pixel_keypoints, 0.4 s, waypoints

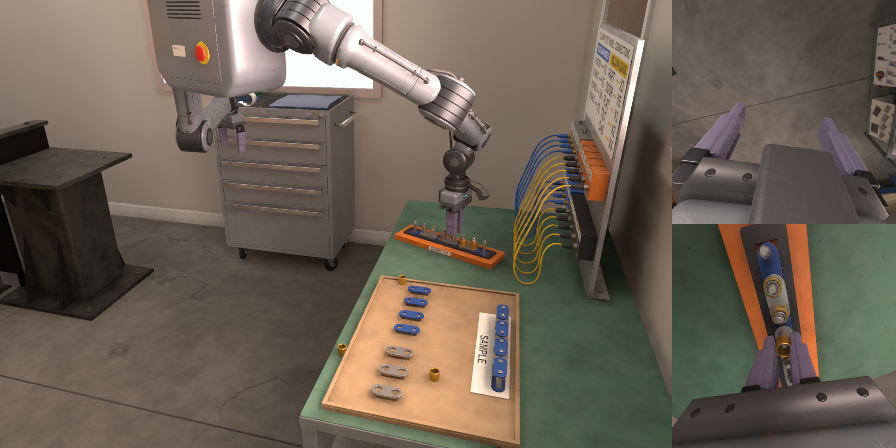R 333 16 1494, 2 91 41, -65 33 -69, 18. L -384 -290 1970, 2 91 41, 73 26 -63, 94. Base. Camera 1539, -2 -91 -41

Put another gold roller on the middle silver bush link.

R619454504617511500613515508 B500500500
